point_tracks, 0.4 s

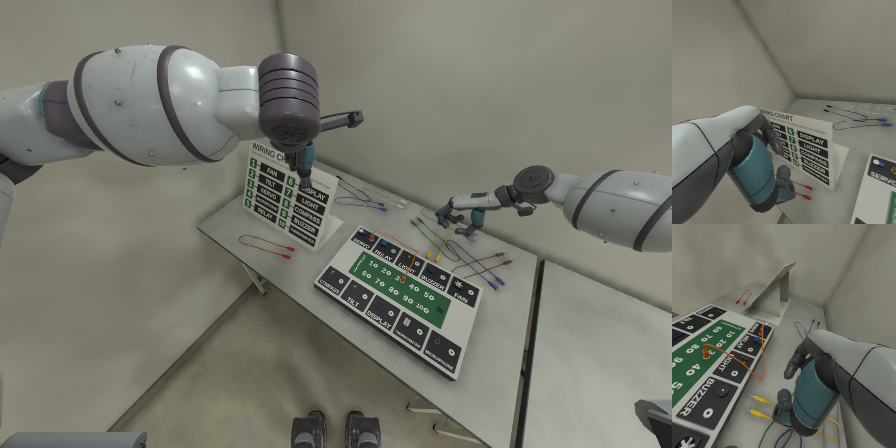R 387 21 756, -15 76 63, -79 -48 38, 9, tips 24 38 133, 26 79 135, 9 54 93. L -83 -112 544, 0 63 78, 34 73 -59, 9, tips 24 -37 133, 26 -80 135, 8 -54 93. Base. Head 0 51. Camera 739, 0 -63 -78
0: (468.6, 199.9, 0.680)
1: (453.9, 231.4, 0.750)
2: (445.6, 227.2, 0.761)
3: (0.024, 0.038, 0.133)
4: (0.026, 0.079, 0.135)
5: (0.009, 0.054, 0.093)
10: (294.3, 129.8, 0.451)
11: (302.6, 180.6, 0.536)
12: (299.5, 173.2, 0.553)
13: (0.024, -0.037, 0.133)
14: (0.026, -0.080, 0.135)
15: (0.008, -0.054, 0.093)
base: (0.000, 0.000, 0.000)
head: (0.000, 0.888)

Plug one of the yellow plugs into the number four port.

0: (460.3, 210.6, 0.777)
1: (445.9, 240.1, 0.829)
2: (438.7, 236.0, 0.841)
3: (0.025, 0.038, 0.133)
10: (294.0, 130.0, 0.450)
11: (302.4, 180.8, 0.535)
12: (299.3, 173.3, 0.552)
14: (0.026, -0.079, 0.135)
15: (0.008, -0.055, 0.093)
head: (-0.001, 0.885)
